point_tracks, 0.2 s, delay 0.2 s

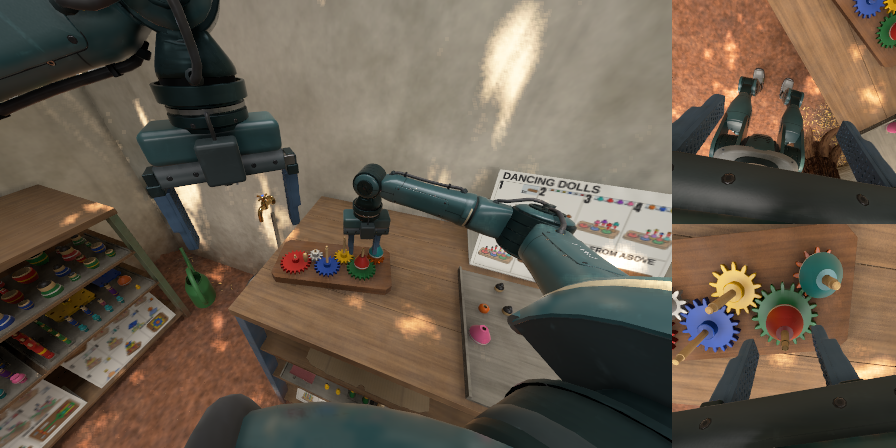R 74 70 616, 0 78 62, 100 0 0, 53. L -112 1 277, 0 78 62, 92 -24 30, 110. Base. Camera 549, 0 -78 -62
0: (365.5, 213.0, 0.541)
1: (348.6, 248.3, 0.616)
2: (375.0, 248.3, 0.616)
10: (211.6, 120.1, 0.203)
11: (295.9, 211.9, 0.297)
12: (185.7, 237.3, 0.258)
base: (0.000, 0.000, 0.000)

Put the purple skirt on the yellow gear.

0: (373.9, 202.3, 0.516)
1: (355.2, 240.5, 0.590)
2: (382.7, 240.5, 0.590)
10: (211.7, 120.1, 0.203)
11: (295.9, 211.8, 0.297)
12: (185.8, 237.3, 0.258)
